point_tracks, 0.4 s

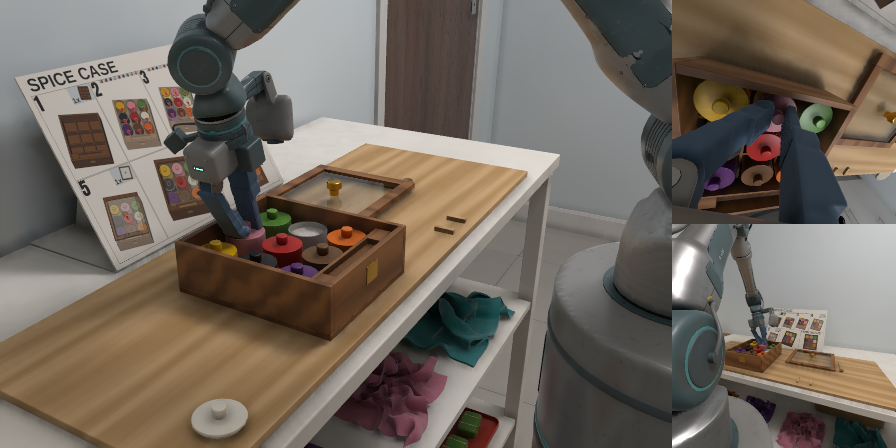R -122 -3 965, 13 79 60, 49 -57 66, 14. Base. Camera 1270, 0 -91 -41
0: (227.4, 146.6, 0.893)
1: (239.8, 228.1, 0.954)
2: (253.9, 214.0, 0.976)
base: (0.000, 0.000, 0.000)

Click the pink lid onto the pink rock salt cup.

0: (227.4, 134.4, 0.887)
1: (241.0, 216.1, 0.949)
2: (252.7, 204.6, 0.968)
